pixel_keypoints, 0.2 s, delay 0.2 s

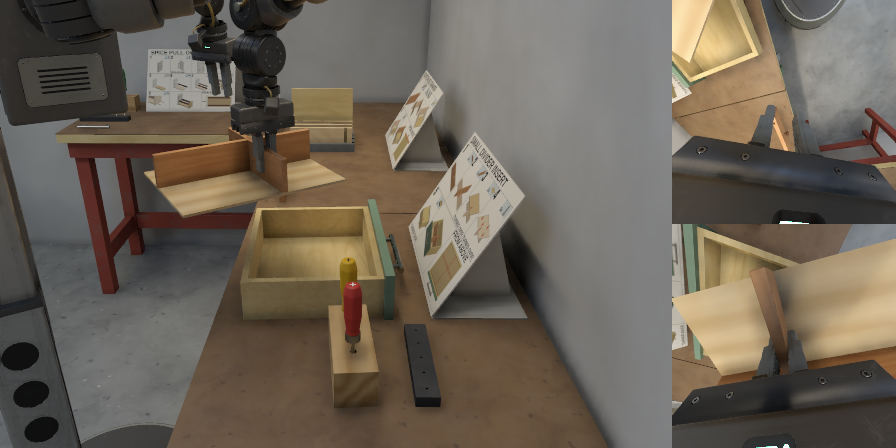R -137 -116 1101, 0 91 42, -85 23 -48, 12. L -273 -319 1349, 6 86 50, -87 -21 45, 26. Base. Camera 1469, 0 -91 -42

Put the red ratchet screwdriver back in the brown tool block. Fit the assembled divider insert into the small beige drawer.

R426318498434407496424410502 L378223500 B500500511
